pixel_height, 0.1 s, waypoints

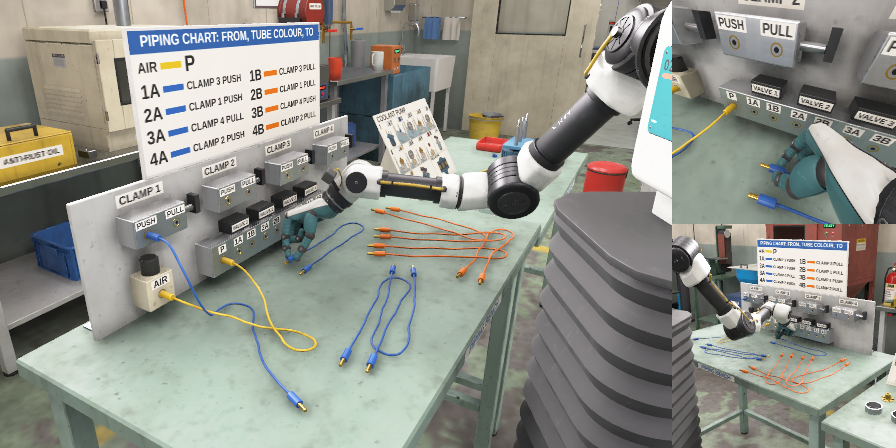R -92 498 1031, -24 86 -44, -87 0 49, 1, tips 16 35 125, 16 57 125, 7 44 66, -10 42 58, -22 41 53. Base. Camera 528, 0 38 92, 100 -1 0

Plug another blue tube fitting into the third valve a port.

R294251035500499500501t501505499i501496499m500500499r500500500l500500500 B500500500
